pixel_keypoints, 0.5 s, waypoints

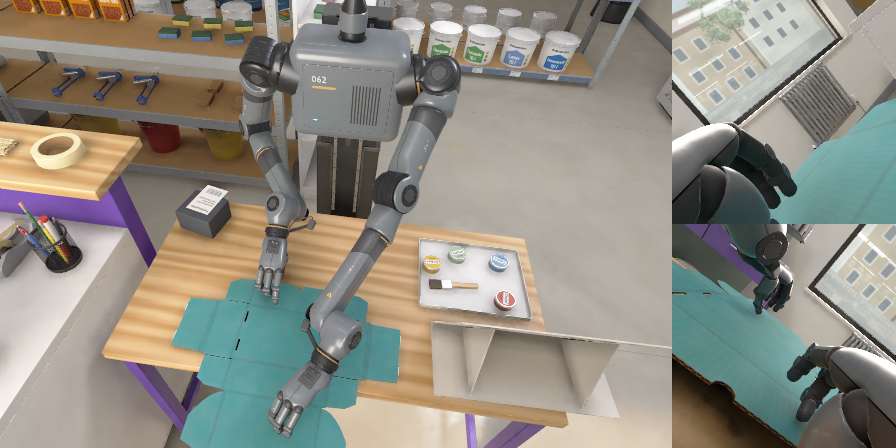R -162 172 1106, -8 87 49, -13 48 -87, 60, tips 18 18 108, 30 112 114, 6 77 112, -15 69 105. L -111 418 876, -31 87 38, 51 -19 84, 30, tips 17 -23 124, 26 -70 125, 6 -70 124, -15 -70 121. Base. Camera 1752, 3 -68 -73

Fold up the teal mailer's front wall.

R441539503444579509436610497t500500500i501508499m500524503r498522505 L464727506456775508441798502t500501500i500500500r500500500 B500500500
